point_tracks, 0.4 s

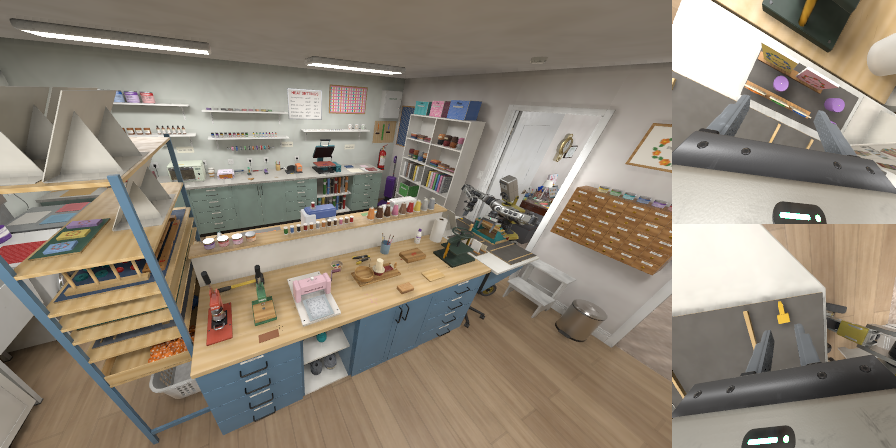R 1506 -105 2620, -13 77 62, 89 -19 42, 30. L 1365 46 2063, -37 89 26, -62 -44 65, 90. Base. Camera 1199, 5 -87 -49
0: (468.8, 205.6, 2.546)
1: (462.4, 214.4, 2.610)
2: (465.1, 213.6, 2.631)
10: (490.3, 216.3, 2.031)
11: (477.0, 225.3, 2.098)
12: (489.6, 230.8, 2.027)
base: (0.000, 0.000, 0.000)

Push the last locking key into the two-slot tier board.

10: (491.1, 222.5, 1.984)
11: (477.1, 230.8, 2.060)
12: (488.5, 237.1, 1.975)
